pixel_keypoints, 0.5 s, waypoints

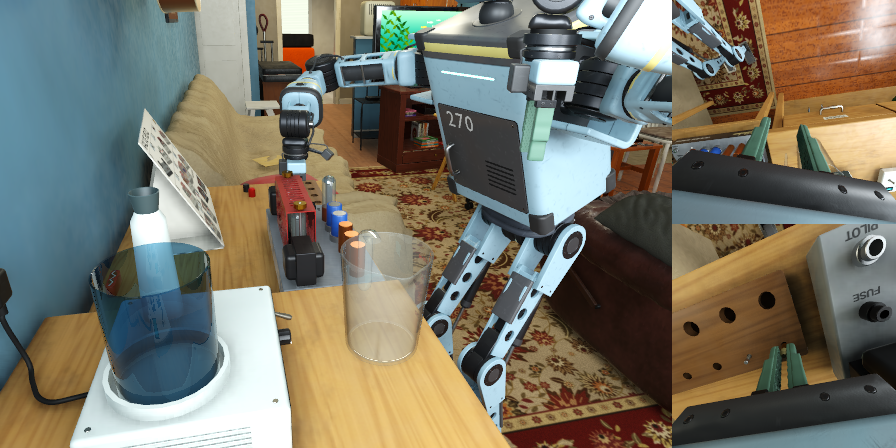R -106 -64 1252, -1 92 40, 10 40 -91, 9. L 281 -109 660, -1 92 40, -15 39 -91, 38. Base. Camera 496, 1 -92 -40

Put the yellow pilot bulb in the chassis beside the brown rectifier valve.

R475362446478429445474432451 L710253500 B500500500
